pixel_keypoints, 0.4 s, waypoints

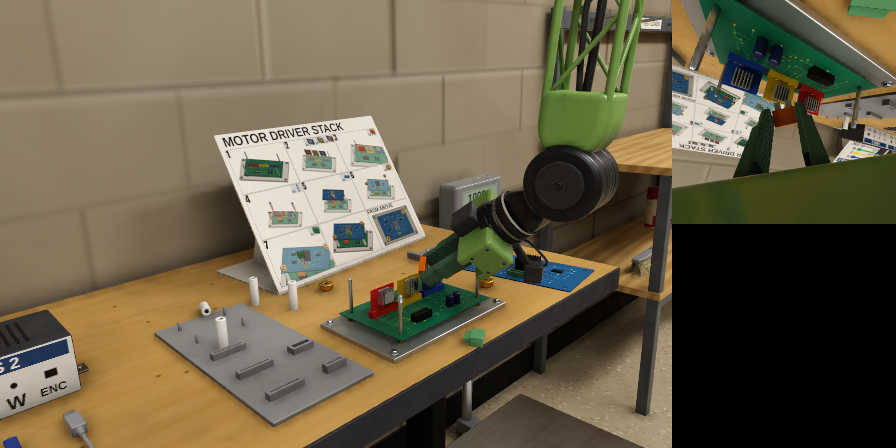R 128 68 795, -61 49 63, -23 65 -73, 28. Base. Camera 1157, -5 -96 -26

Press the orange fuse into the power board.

R644530452589585458581593484 B500501500
